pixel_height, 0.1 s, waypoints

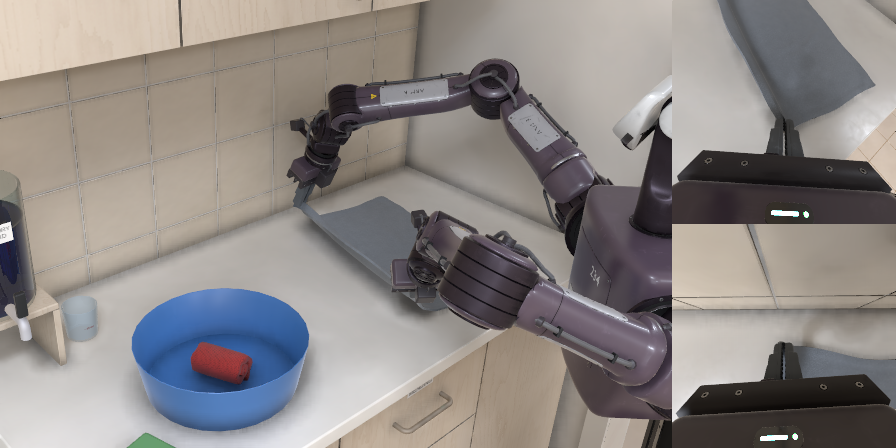R -41 787 1583, -29 92 25, 66 0 75, 3. L 185 787 1228, 0 76 65, 100 -5 5, 3. Camera 853, 2 47 88, 100 -5 0

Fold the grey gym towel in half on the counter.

R322177105502500502499 L442262106502505488497
